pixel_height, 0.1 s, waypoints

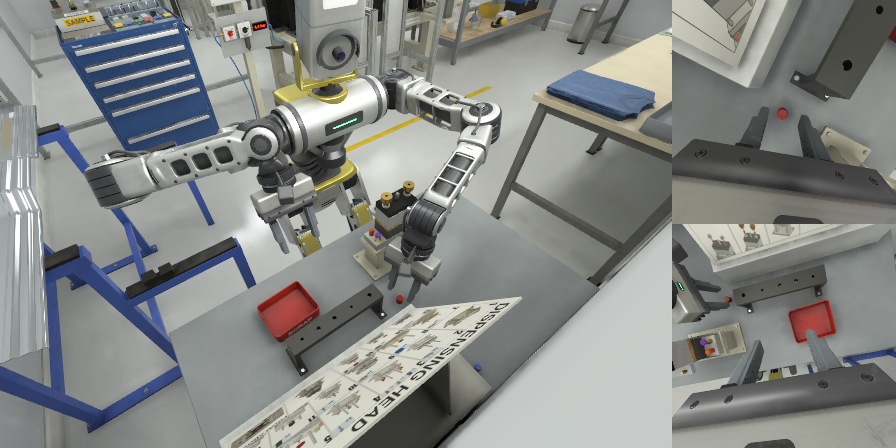R -97 492 422, 20 94 -28, -83 1 -56, 60. L 123 667 402, -17 97 -20, -76 0 65, 42. Base. Camera 714, -3 73 68, 100 5 0

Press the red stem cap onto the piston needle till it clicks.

R299238223500499500500 L401289048501500500500 B500500500
